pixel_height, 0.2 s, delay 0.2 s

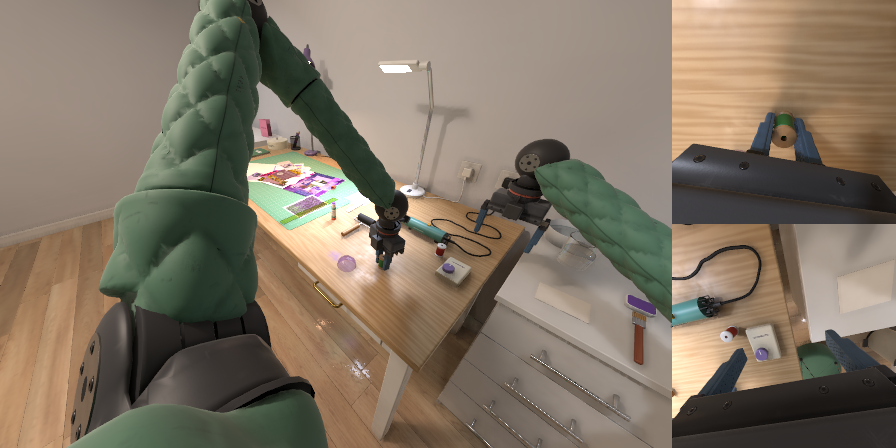R 444 368 479, 0 100 0, 66 0 -75, 110. L 146 503 523, 0 100 0, 45 0 -89, 26. Camera 523, 0 56 83, 100 1 0

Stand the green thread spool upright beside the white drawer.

R501236155 L383250067500500500474
